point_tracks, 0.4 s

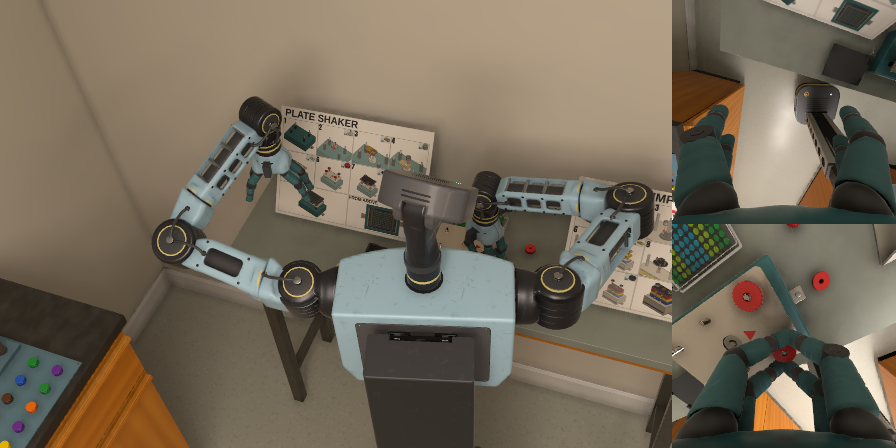R 354 73 1934, 13 66 74, 62 54 -58, 0, tips 20 1 127, 19 6 131, -19 3 130, -19 -4 130. L -127 -74 1819, 12 66 75, 98 1 -18, 112, tips 19 66 131, 19 -66 131, -19 -66 131, -19 66 131. Base. Camera 1638, -12 -65 -75
0: (484.1, 220.5, 1.845)
1: (480.5, 251.4, 1.940)
2: (486.6, 256.1, 1.928)
3: (0.020, 0.001, 0.127)
4: (0.019, 0.006, 0.131)
5: (-0.019, 0.003, 0.130)
6: (-0.019, -0.004, 0.130)
10: (268.4, 151.4, 1.730)
11: (307.1, 190.2, 1.808)
12: (250.0, 189.8, 1.831)
13: (0.019, 0.066, 0.131)
14: (0.019, -0.066, 0.131)
15: (-0.019, -0.066, 0.131)
16: (-0.019, 0.066, 0.131)
base: (0.000, 0.000, 0.000)

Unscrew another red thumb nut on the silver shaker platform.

0: (484.8, 220.3, 1.844)
1: (479.8, 254.3, 1.933)
2: (488.0, 252.6, 1.934)
3: (0.019, 0.030, 0.102)
4: (0.019, -0.039, 0.080)
5: (-0.019, -0.042, 0.078)
6: (-0.019, 0.042, 0.078)
10: (268.6, 151.3, 1.730)
11: (307.2, 190.2, 1.808)
12: (250.0, 189.8, 1.831)
